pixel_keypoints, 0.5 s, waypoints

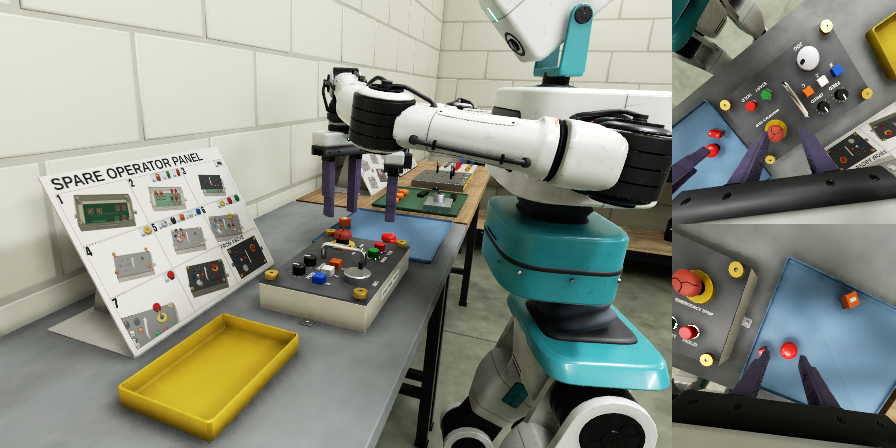R 141 -27 1162, -3 96 29, 13 -28 95, 54. L 10 -34 967, -3 96 29, -77 16 -62, 55. Base. Camera 407, 3 -95 -30

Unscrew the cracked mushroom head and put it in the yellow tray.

R556429515553502516553490515 L508412536490492548521489524 B500500500
